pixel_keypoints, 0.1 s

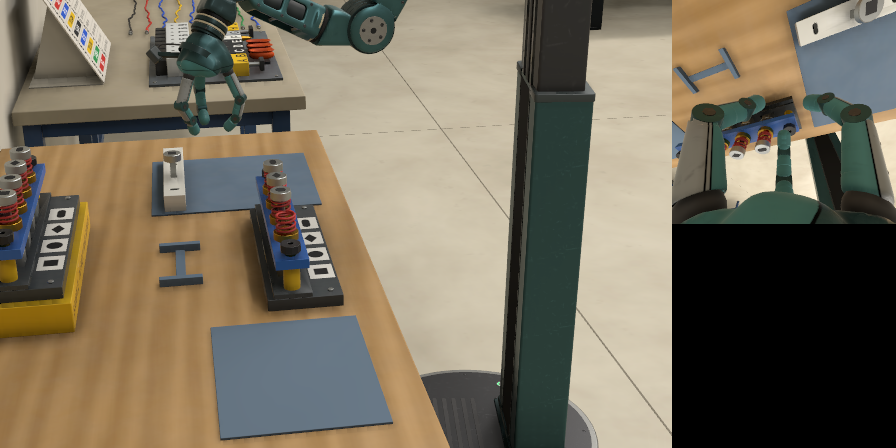R -224 -180 1915, 2 92 39, 64 -31 70, 52, tips 0 -34 152, 30 17 152, -30 17 152. Base. Camera 1627, -1 -92 -40

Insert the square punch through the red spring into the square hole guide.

R352237526341340528370328524t500501500i500500500m500500500 B500500500
